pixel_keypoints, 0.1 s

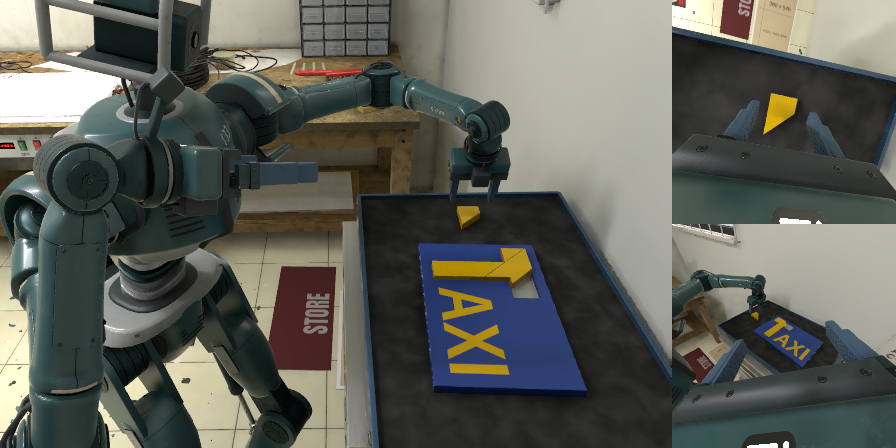R -68 -62 656, 78 -8 62, 63 15 -76, 110. L 284 -60 1235, 5 60 80, 100 -1 -5, 67. Base. Camera 695, -1 -83 -55

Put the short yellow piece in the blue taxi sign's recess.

R336419500 L642394502 B500500500
